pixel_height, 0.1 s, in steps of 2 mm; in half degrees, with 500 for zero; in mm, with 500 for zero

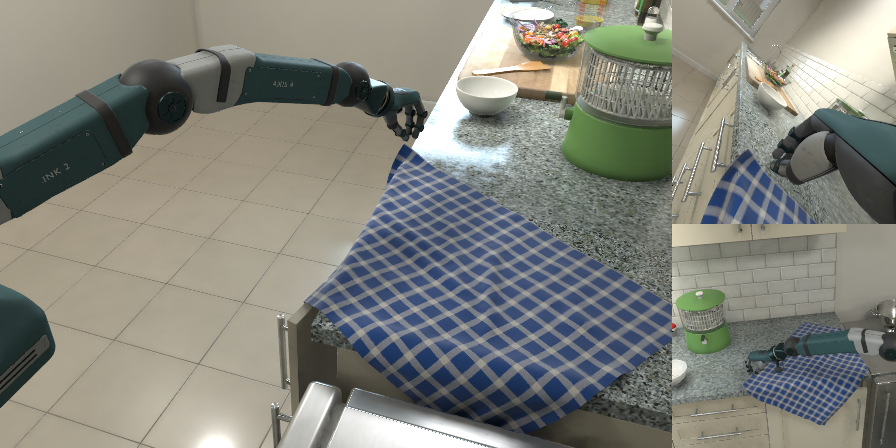R 148 531 1144, 27 93 24, 69 -36 62, 0, tips 16 41 123, 21 56 125, 4 56 125. Camera 1523, 0 55 84, 100 -1 0

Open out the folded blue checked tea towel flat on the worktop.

R407137502488504514500t501510496i499494497m500498499
